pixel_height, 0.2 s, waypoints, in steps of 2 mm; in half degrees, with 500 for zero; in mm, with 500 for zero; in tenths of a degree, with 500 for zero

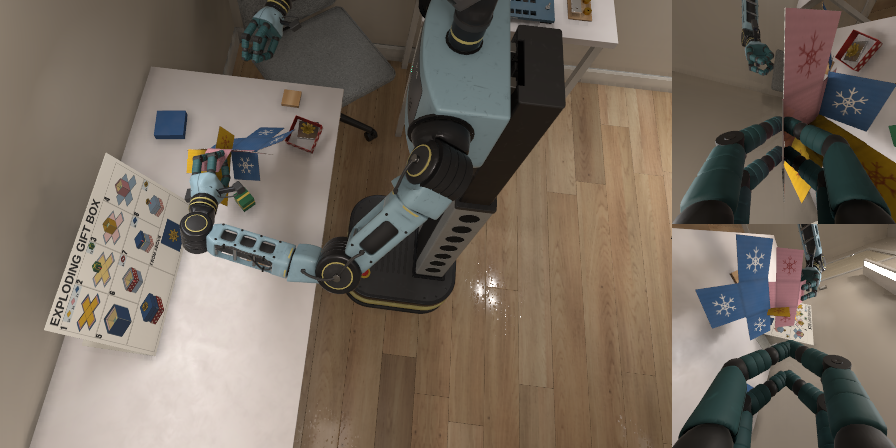R -190 1044 868, -41 26 -87, -35 -93 -11, 0, tips 19 2 126, 19 7 131, -19 4 130, -19 -2 128. L -259 1044 576, 3 29 96, 29 92 -28, 0, tips 19 4 130, 19 -6 130, -19 -5 130, -19 5 130. Base. Camera 2118, 2 93 37, 100 -2 0

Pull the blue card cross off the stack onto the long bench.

R254061534494504501501t500509494i500472480m500475482r500522485 L211155543t500478485i500534474m500533474r500467474 B500500500
